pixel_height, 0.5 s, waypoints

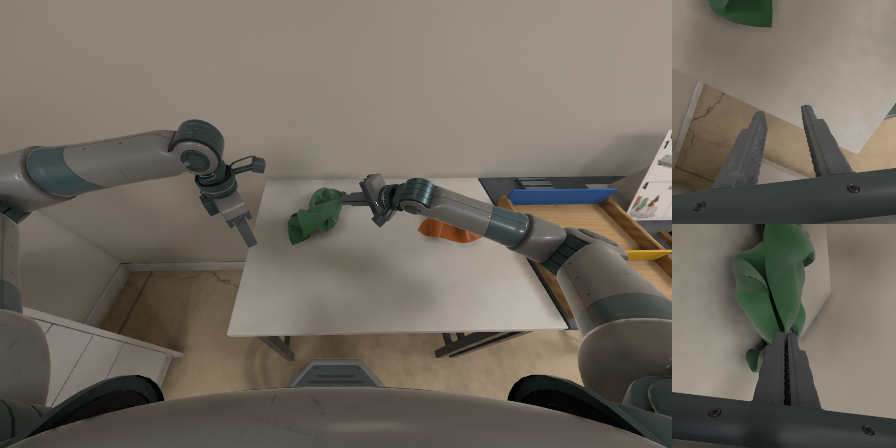R 29 530 512, -64 58 51, -45 -82 37, 2. L -230 478 334, 0 100 0, 59 0 -81, 40. Base. Head 0 52. Camera 627, 0 79 61, 100 0 0

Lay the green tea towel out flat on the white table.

R369196150485550488498 L288230074500536500500 B500500500 E500500
